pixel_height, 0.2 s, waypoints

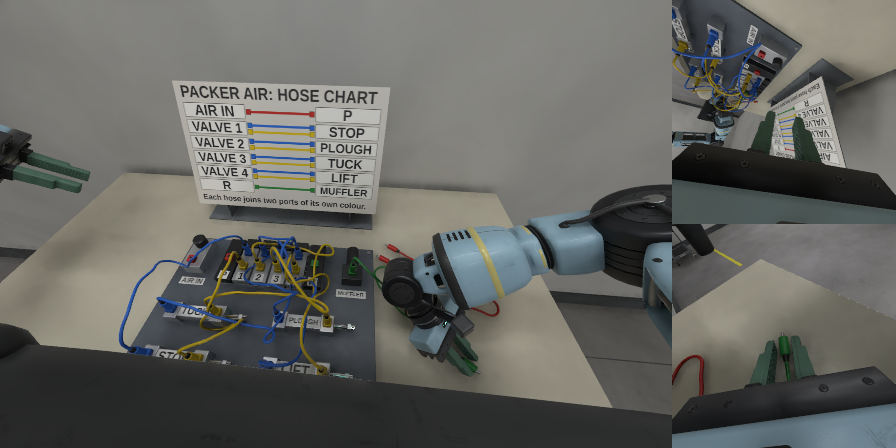R 254 506 78, 63 57 -53, -64 0 -77, 21. L -486 269 335, 72 67 19, -25 0 97, 26. Base. Head 5 50. Camera 521, 0 76 64, 100 0 0

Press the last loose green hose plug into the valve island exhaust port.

R466360014500500500479 L075179253 B500500500
